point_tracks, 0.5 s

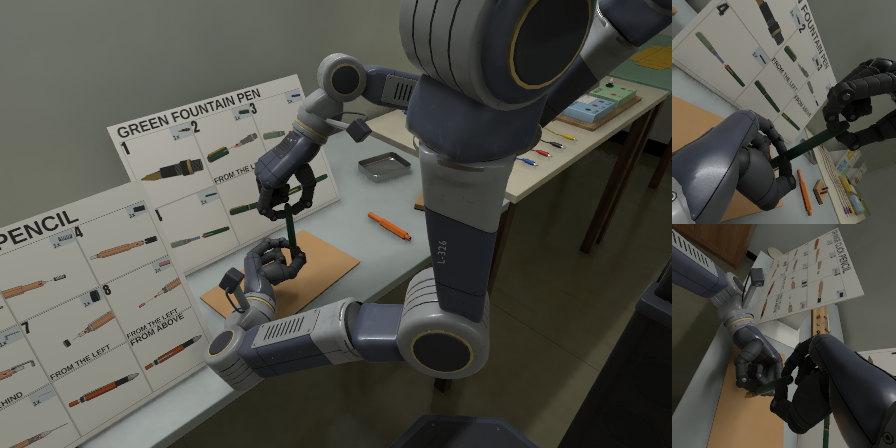R -80 -13 759, 2 80 60, -88 30 -37, 0, tips 20 35 106, 19 57 108, 6 43 69, -10 40 61, -21 40 55. L -68 38 804, 72 -46 52, 69 35 -64, 0, tips 18 -35 106, 19 -56 108, 6 -45 63, -10 -43 57, -20 -38 54. Base. Camera 611, 0 -80 -60
0: (279.7, 150.7, 0.686)
1: (292.3, 213.4, 0.763)
2: (280.9, 217.1, 0.755)
3: (0.020, 0.035, 0.106)
4: (0.019, 0.057, 0.108)
5: (0.006, 0.043, 0.069)
6: (-0.010, 0.040, 0.061)
7: (-0.021, 0.040, 0.055)
10: (239.7, 280.7, 0.741)
11: (299.9, 247.1, 0.798)
12: (292.6, 242.7, 0.811)
13: (0.018, -0.035, 0.106)
14: (0.019, -0.056, 0.108)
15: (0.006, -0.045, 0.063)
16: (-0.010, -0.043, 0.057)
17: (-0.020, -0.038, 0.054)
base: (0.000, 0.000, 0.000)

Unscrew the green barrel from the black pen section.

0: (280.0, 151.5, 0.685)
1: (289.0, 212.8, 0.765)
2: (284.4, 219.7, 0.750)
3: (0.020, 0.052, 0.095)
4: (0.022, 0.040, 0.096)
5: (0.006, 0.044, 0.063)
6: (-0.010, 0.041, 0.057)
7: (-0.021, 0.041, 0.051)
10: (239.2, 280.3, 0.742)
11: (299.8, 246.9, 0.797)
12: (292.6, 242.6, 0.810)
13: (0.020, -0.054, 0.095)
14: (0.022, -0.039, 0.096)
15: (0.006, -0.045, 0.064)
16: (-0.010, -0.042, 0.057)
17: (-0.019, -0.038, 0.054)
